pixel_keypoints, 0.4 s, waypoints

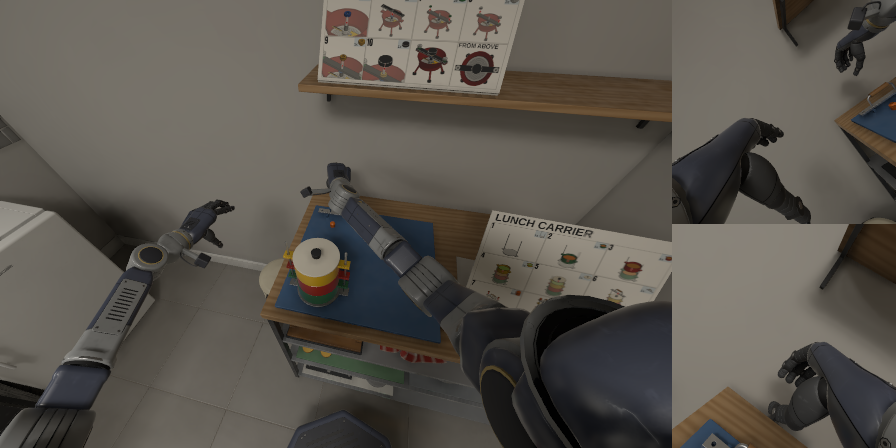R -18 -152 878, -12 13 99, 0 -99 13, 35, tips 15 22 124, 21 72 125, 4 72 126, -13 73 122, -28 75 110. L -337 6 746, 16 14 98, -21 97 -10, 96, tips 15 12 123, 21 -106 124, 4 -106 125, -13 -107 122, -28 -104 102. Base. Camera 1563, 0 -69 -73

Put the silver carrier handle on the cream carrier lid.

R504427542504459527505443535t500500500i500500500l500500500 L360493500t500500500i500500500m500500500 B500500500
